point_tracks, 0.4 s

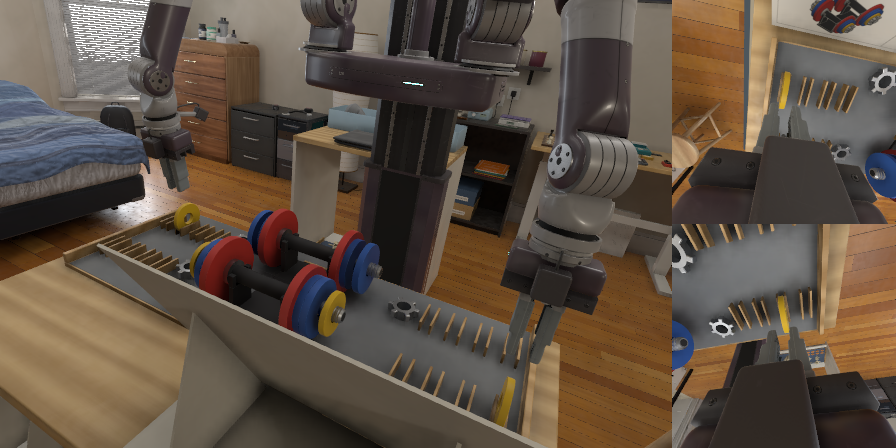R -344 -89 871, 0 82 57, -87 -28 40, 16. L 231 148 488, -16 94 31, -88 -28 40, 16. Base. Camera 455, 9 -90 -43
0: (163.8, 129.6, 0.802)
1: (183.2, 184.2, 0.863)
2: (171.3, 180.2, 0.878)
10: (556.3, 254.7, 0.451)
11: (508.5, 338.5, 0.495)
12: (540.0, 350.3, 0.481)
base: (0.000, 0.000, 0.000)

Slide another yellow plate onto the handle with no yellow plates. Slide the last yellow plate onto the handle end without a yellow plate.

0: (167.6, 143.9, 0.820)
1: (189.0, 197.2, 0.878)
2: (172.0, 191.4, 0.899)
10: (547.1, 278.0, 0.461)
11: (495.2, 356.1, 0.508)
12: (539.6, 373.3, 0.487)
